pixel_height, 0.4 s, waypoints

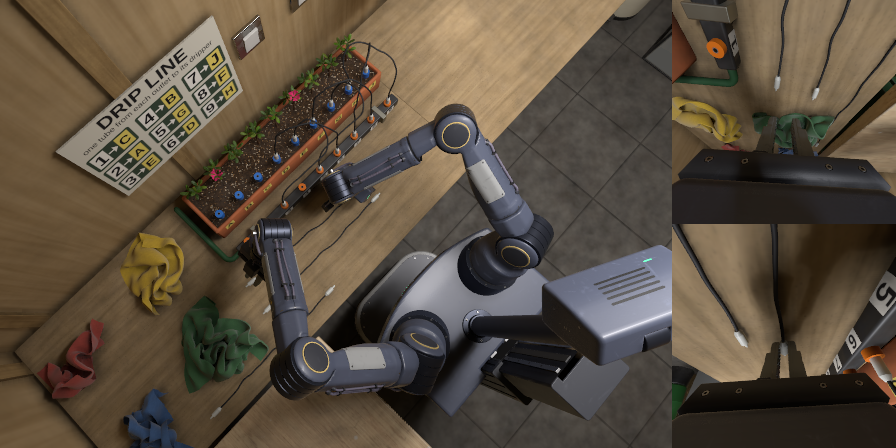R 85 1280 404, 34 87 36, -72 0 69, 11. L -213 1183 107, -34 87 -36, 73 0 -69, 21. Base. Camera 1307, 0 98 21, 100 0 0

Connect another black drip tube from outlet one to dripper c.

R362180027500500500489 L251280025501514500500 B500500499
